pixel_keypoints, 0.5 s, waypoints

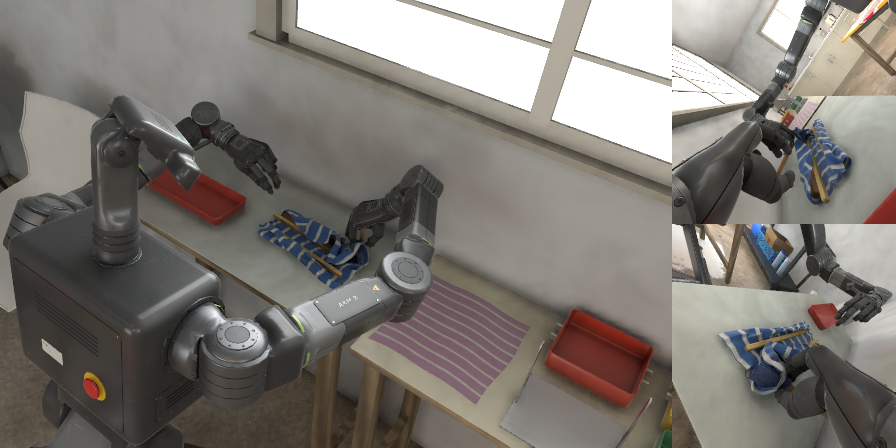R 66 50 1414, -5 70 72, -98 -16 9, 3, tips 15 42 122, 26 59 126, 8 60 127, -10 42 56, -22 41 51. L -165 -90 1459, 52 75 40, -55 -6 83, 25, tips 15 -32 122, 25 -70 125, 5 -75 124, -10 -41 66, -21 -39 60. Base. Camera 1757, 7 -77 -64

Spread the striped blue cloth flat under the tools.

R531476500531532500524529500t505534480i493477489m497476487r500500500l500500500 L415409449440458472453470453t500521502i499488500m500494501r500500499l500500500 B500500500
